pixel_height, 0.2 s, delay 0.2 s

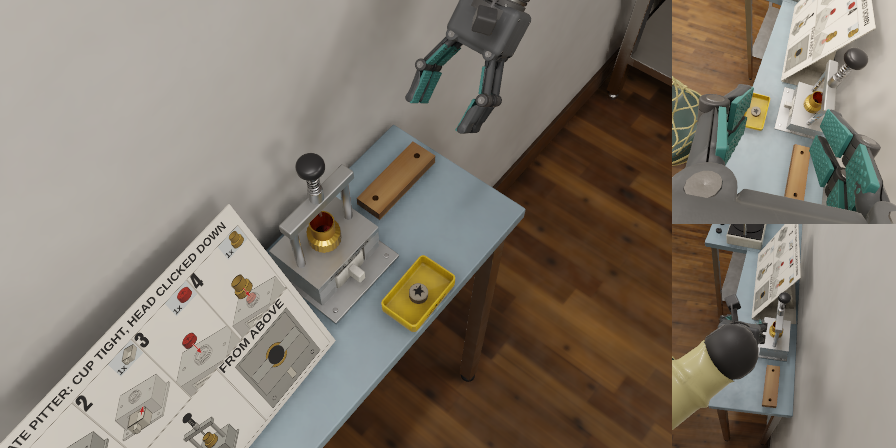R 75 805 639, -47 71 -53, -75 0 66, 70. Camera 1118, -7 86 50, 100 9 0

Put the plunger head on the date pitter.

done
